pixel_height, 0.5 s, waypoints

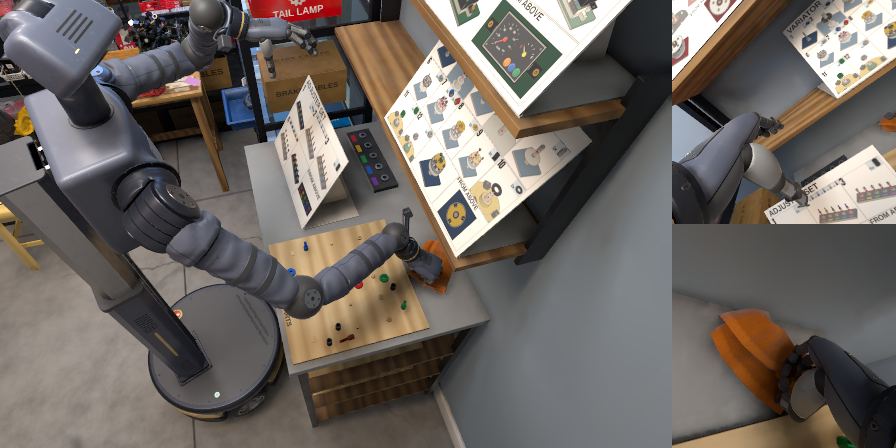R 254 1078 591, 1 100 4, 97 0 -26, 0, tips 17 36 106, 19 53 108, 7 44 65, -10 42 57, -22 41 52. L -111 590 918, 40 91 9, -89 41 -21, 96, tips 15 12 123, 21 -106 124, 4 -106 125, -13 -107 122, -28 -104 102. Base. Camera 1082, -1 81 58, 100 1 0

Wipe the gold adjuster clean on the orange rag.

R417278050501513500501t500503499i500498498m500500502r500500502l500500502 L292062491 B500500500
